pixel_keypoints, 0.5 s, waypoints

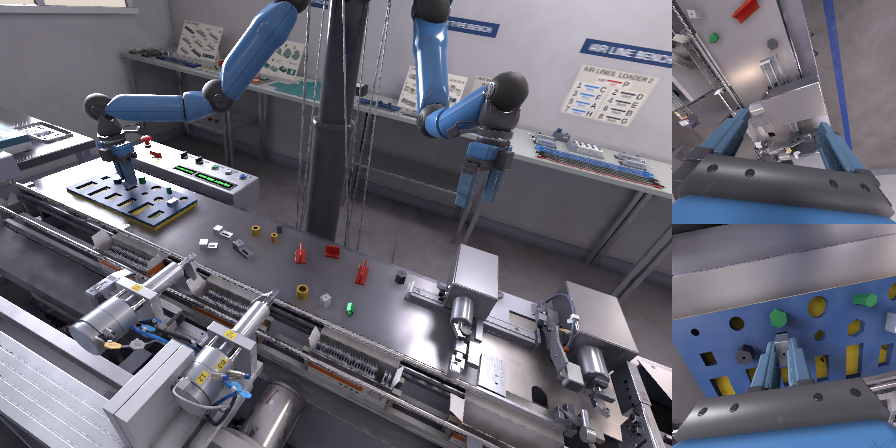R -663 -144 1043, -1 81 58, 92 24 -31, 16. L 315 -57 733, -10 91 40, 81 -16 57, 94. Base. Camera 1523, 12 -81 -58

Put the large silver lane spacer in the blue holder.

R279381504292434501297435506 L653380502652456500623464500 B500500500
